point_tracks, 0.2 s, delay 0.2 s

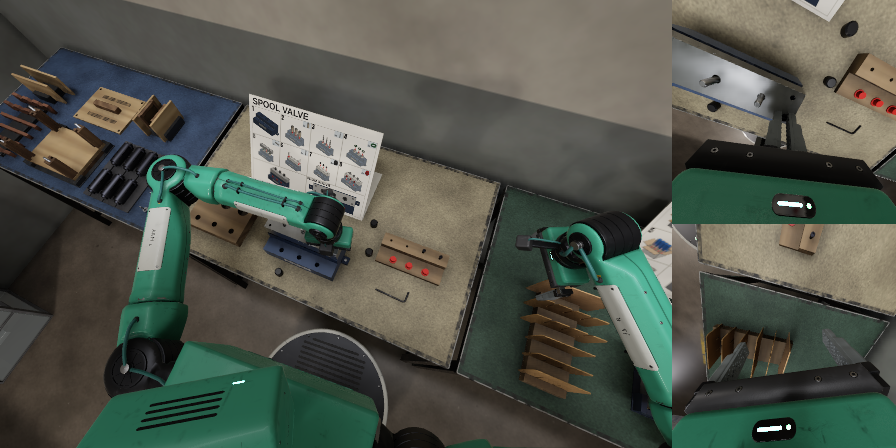R 447 102 698, 7 39 92, -1 -92 40, 110. L -9 67 850, 7 39 92, 98 14 -13, 8. Base. Camera 942, -7 -39 -92
0: (567.9, 252.3, 0.588)
1: (542.9, 298.2, 0.672)
2: (527.5, 241.4, 0.724)
10: (327.5, 231.5, 0.740)
11: (336.6, 248.5, 0.848)
12: (326.5, 246.9, 0.852)
base: (0.000, 0.000, 0.000)

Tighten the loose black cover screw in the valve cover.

0: (567.8, 252.2, 0.588)
1: (542.8, 298.2, 0.672)
2: (527.4, 241.4, 0.724)
10: (327.3, 231.8, 0.742)
11: (334.4, 249.7, 0.849)
12: (328.3, 246.0, 0.855)
